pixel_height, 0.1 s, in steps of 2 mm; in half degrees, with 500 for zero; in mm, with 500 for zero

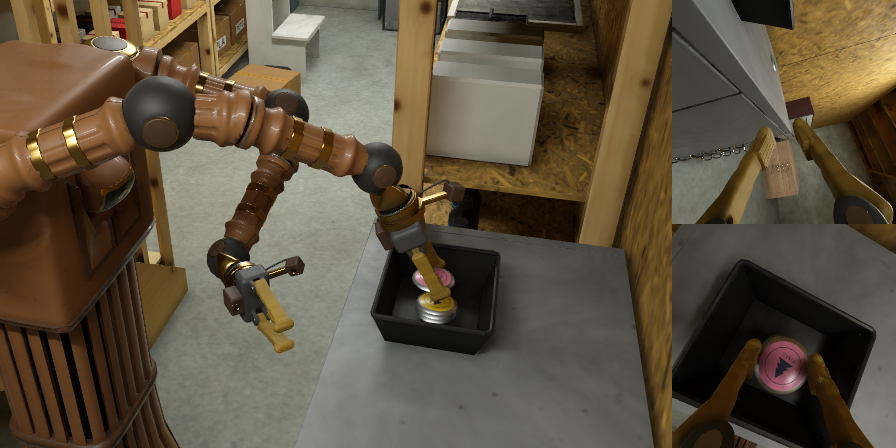R 155 691 906, 46 89 0, -1 0 -100, 56. L -76 745 837, 48 1 -88, 0 -100 -1, 24. Camera 1665, 0 55 84, 100 -1 0

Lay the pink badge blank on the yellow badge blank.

R437287476500500499491 L281332460
